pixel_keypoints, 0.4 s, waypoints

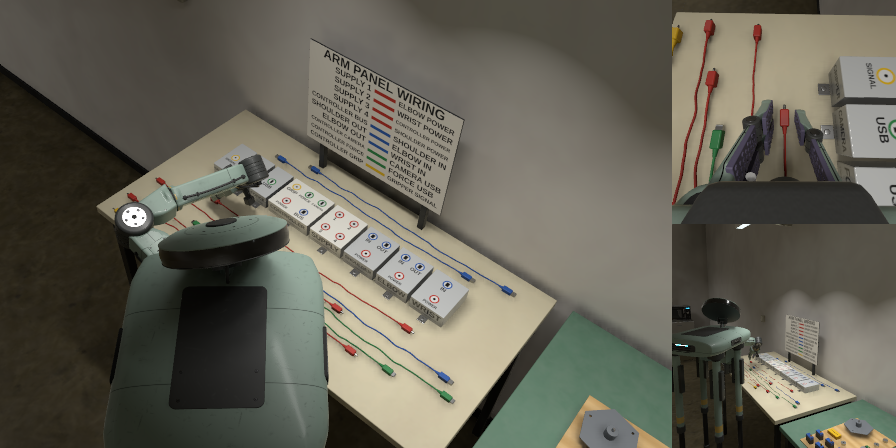R -361 -104 2112, -54 19 82, 63 -56 54, 27. Base. Camera 1586, 6 -67 -74

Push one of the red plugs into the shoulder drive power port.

R399448514378467513388455513 B500500500
